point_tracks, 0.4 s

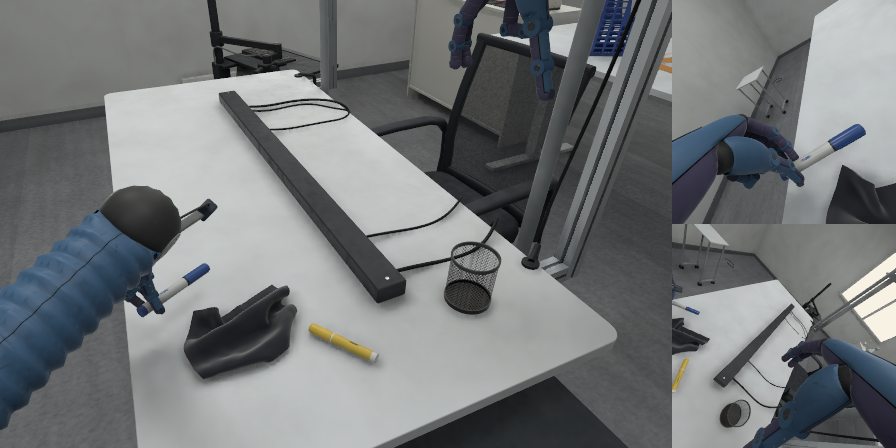R 190 -175 538, 0 82 57, -44 -51 74, 116, tips 15 -27 139, 24 111 142, 6 111 142, -8 31 71. L -284 119 714, 7 74 67, 88 28 -40, 14, tips 14 -27 145, 24 -55 142, 6 -57 142, -9 -36 58. Camera 589, 0 -82 -57
0: (522.5, -48.3, 0.469)
1: (544.2, 89.1, 0.488)
2: (461.5, 56.7, 0.588)
3: (0.015, -0.027, 0.139)
4: (0.024, 0.111, 0.142)
5: (0.006, 0.111, 0.142)
6: (-0.008, 0.031, 0.071)
10: (119.9, 245.7, 0.633)
11: (157.9, 304.5, 0.707)
12: (141.9, 296.9, 0.721)
13: (0.014, -0.027, 0.145)
14: (0.024, -0.055, 0.142)
15: (0.006, -0.057, 0.142)
16: (-0.009, -0.036, 0.058)

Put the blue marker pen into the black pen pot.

0: (522.8, -48.0, 0.470)
1: (544.3, 89.4, 0.488)
2: (461.6, 56.8, 0.589)
10: (190.4, 216.6, 0.632)
11: (202.0, 281.5, 0.703)
12: (193.6, 274.6, 0.713)
13: (0.015, -0.035, 0.145)
14: (0.023, -0.051, 0.140)
15: (0.006, -0.054, 0.141)
